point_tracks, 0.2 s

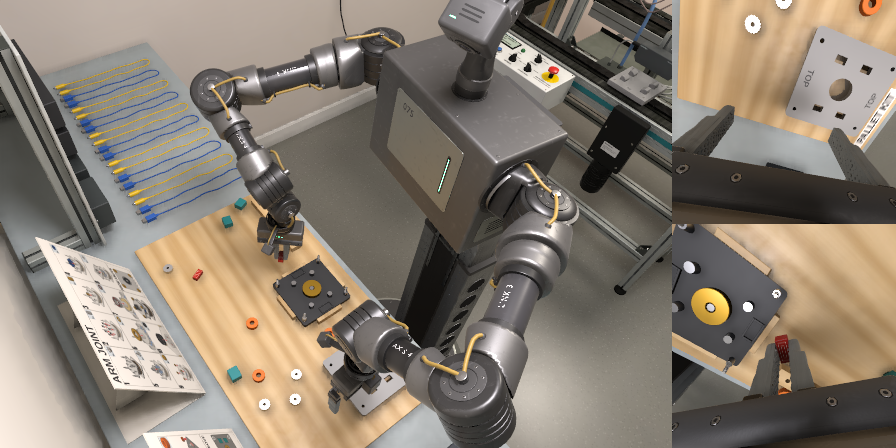R -142 78 1393, -7 62 78, -100 -9 -2, 13. L 39 346 1126, -7 61 79, 73 -51 46, 110. Base. Camera 1250, 7 -62 -79
0: (279.8, 224.7, 1.299)
1: (286.6, 253.7, 1.393)
2: (274.1, 252.5, 1.393)
10: (359.7, 364.2, 1.032)
11: (375.1, 367.7, 1.156)
12: (331.2, 408.1, 1.096)
base: (0.000, 0.000, 0.000)

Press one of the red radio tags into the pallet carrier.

0: (283.8, 225.7, 1.298)
1: (287.7, 255.0, 1.391)
2: (280.3, 253.2, 1.393)
10: (359.9, 364.1, 1.032)
11: (375.2, 367.7, 1.156)
12: (331.4, 408.0, 1.096)
